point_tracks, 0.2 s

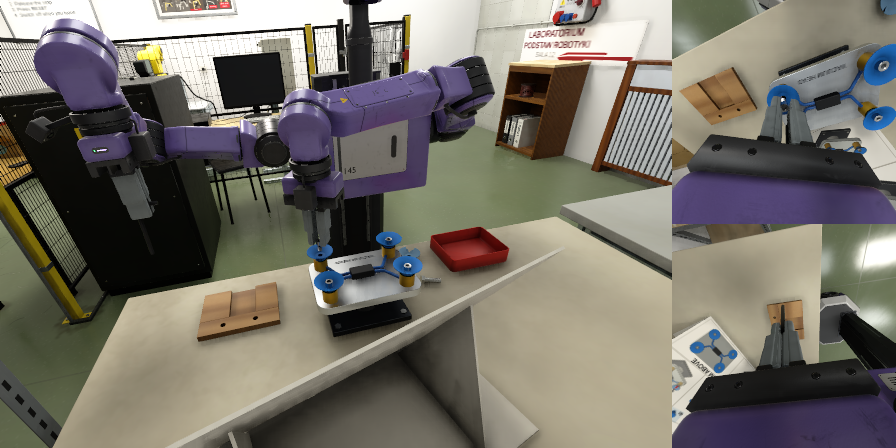R -310 -24 502, 7 87 49, -26 -46 85, 5. L -32 24 587, 7 87 49, 95 10 -31, 12. Camera 1254, -7 -87 -49
0: (108.4, 131.6, 0.443)
1: (137.9, 211.2, 0.491)
2: (142.2, 204.6, 0.512)
10: (311.1, 175.1, 0.528)
11: (326.1, 236.8, 0.582)
12: (310.0, 234.9, 0.592)

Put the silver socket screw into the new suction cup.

0: (108.5, 131.4, 0.442)
1: (138.4, 210.4, 0.493)
2: (141.8, 205.1, 0.510)
10: (308.3, 178.3, 0.531)
11: (324.6, 239.4, 0.584)
12: (310.5, 238.1, 0.593)
